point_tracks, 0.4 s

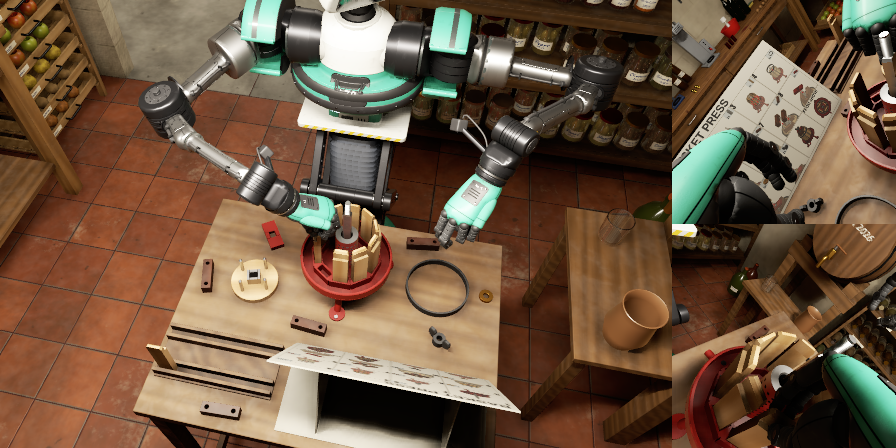R -37 15 1164, 2 59 81, 99 -14 7, 5, tips 15 36 125, 23 57 125, 6 56 126, -10 43 56, -22 42 51. L 227 16 1067, 0 60 80, 69 -58 43, 25, tips 15 -27 125, 24 -67 126, 6 -67 126, -10 -40 66, -22 -39 60. Base. Camera 1146, 0 -59 -81
0: (314.4, 194.6, 1.067)
1: (311.7, 230.9, 1.163)
2: (323.3, 229.2, 1.165)
3: (0.015, 0.036, 0.125)
4: (0.023, 0.057, 0.125)
5: (0.006, 0.056, 0.126)
6: (-0.010, 0.043, 0.056)
7: (-0.022, 0.042, 0.051)
10: (463.3, 191.8, 0.971)
11: (458.4, 224.5, 1.077)
12: (444.4, 238.2, 1.057)
13: (0.015, -0.027, 0.125)
14: (0.024, -0.067, 0.126)
15: (0.006, -0.067, 0.126)
16: (-0.010, -0.040, 0.066)
17: (-0.022, -0.039, 0.060)
base: (0.000, 0.000, 0.000)

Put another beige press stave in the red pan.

0: (306.3, 190.9, 1.042)
1: (302.0, 228.0, 1.139)
2: (318.4, 226.9, 1.140)
3: (0.015, 0.030, 0.125)
4: (0.024, 0.063, 0.125)
5: (0.006, 0.062, 0.126)
10: (463.3, 191.7, 0.971)
11: (458.4, 224.4, 1.077)
12: (444.4, 238.1, 1.057)
14: (0.024, -0.066, 0.126)
17: (-0.021, -0.039, 0.060)
